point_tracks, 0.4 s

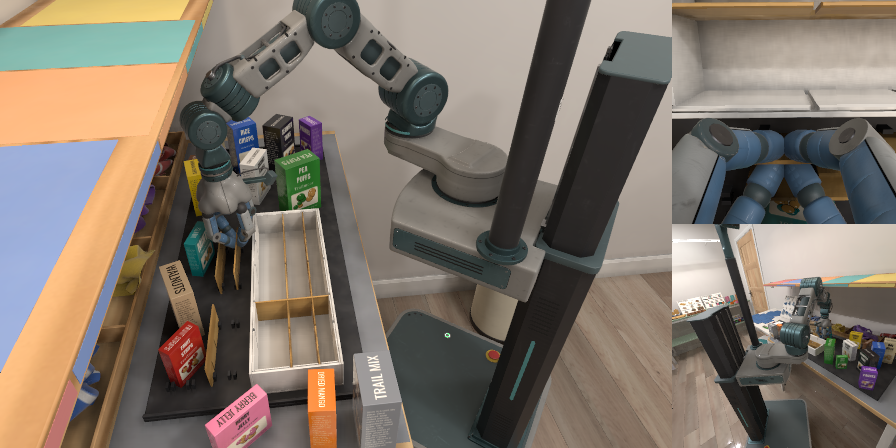R -210 29 1002, 9 78 62, -62 53 -58, 4, tips 0 -12 156, 12 0 156, 0 11 156, -11 0 156. Base. Camera 704, -1 -79 -62
0: (221.6, 189.8, 0.928)
1: (239.6, 233.6, 1.009)
2: (231.1, 239.9, 0.995)
3: (0.000, -0.012, 0.156)
4: (0.012, 0.000, 0.156)
5: (0.000, 0.011, 0.156)
6: (-0.011, 0.000, 0.156)
base: (0.000, 0.000, 0.000)

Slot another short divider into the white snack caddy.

0: (223.3, 168.8, 0.902)
1: (237.0, 217.7, 0.979)
2: (230.4, 222.7, 0.966)
3: (0.000, 0.000, 0.150)
4: (-0.006, 0.000, 0.146)
5: (0.000, -0.007, 0.145)
6: (0.008, 0.000, 0.145)
